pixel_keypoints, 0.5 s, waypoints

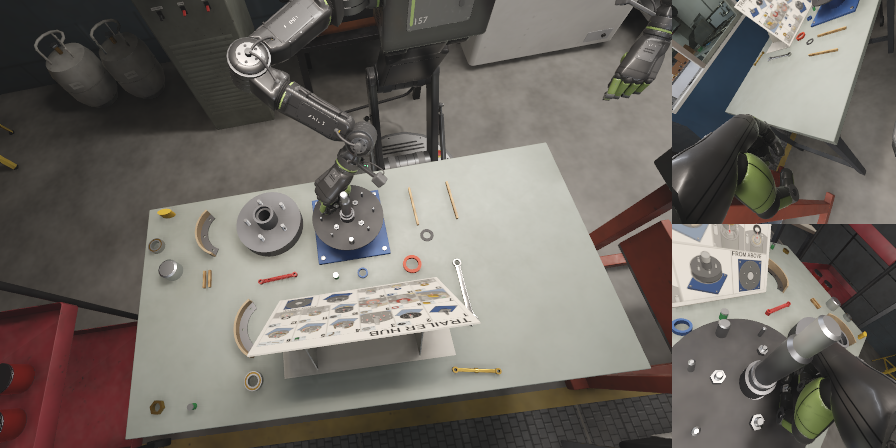R 3 -44 939, 13 43 89, -85 52 -12, 2, tips 12 34 106, 19 58 109, 6 44 63, -10 42 56, -22 42 51. L 694 -334 878, 12 39 91, 54 -80 27, 8, tips 18 -31 106, 18 -63 108, 7 -43 74, -10 -40 66, -22 -39 60. Base. Camera 1761, -11 -40 -91

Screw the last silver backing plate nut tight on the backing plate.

R493439501504470502495478501t500495501i499505500m500499501r500500500l501499501 L801244499771299498768308500t500500500i500501500m500500500r500500500l501500499 B500500500
